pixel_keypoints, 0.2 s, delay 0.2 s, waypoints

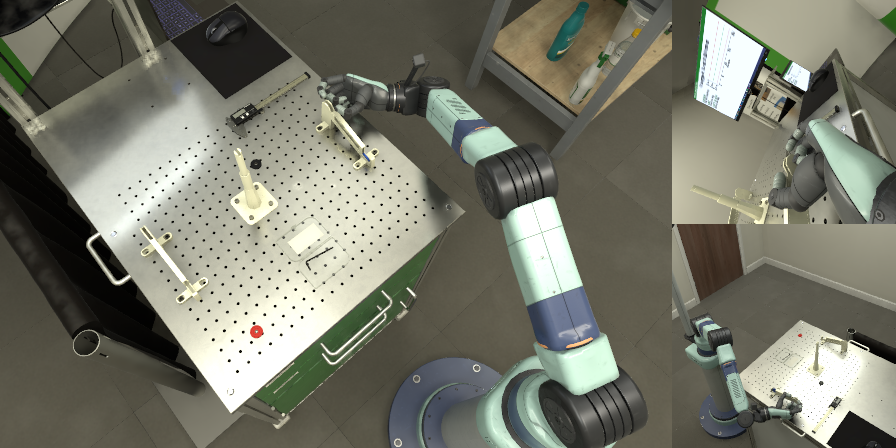R -19 -250 1031, -76 54 -37, -65 -66 37, 21, tips 17 22 107, 17 72 107, 6 43 74, -10 40 66, -21 39 59. Camera 914, 1 -41 -91

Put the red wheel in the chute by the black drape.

R534278486499324485485305488t500499501i501500501m500500499l500500500
